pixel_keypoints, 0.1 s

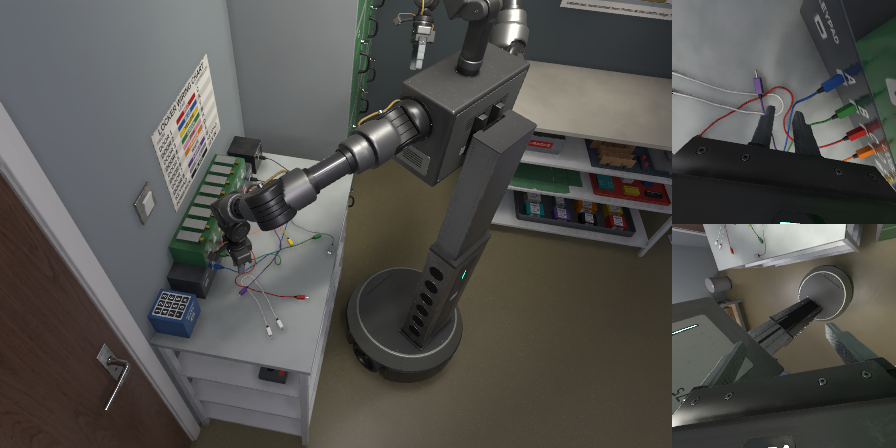R 270 -536 1578, -12 95 29, 1 -30 96, 110. L -315 138 1511, -9 65 76, -55 -66 51, 26. Base. Camera 1348, 5 -63 -77

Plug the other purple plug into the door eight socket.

R584206500 L400531497400558498407572498 B500500500
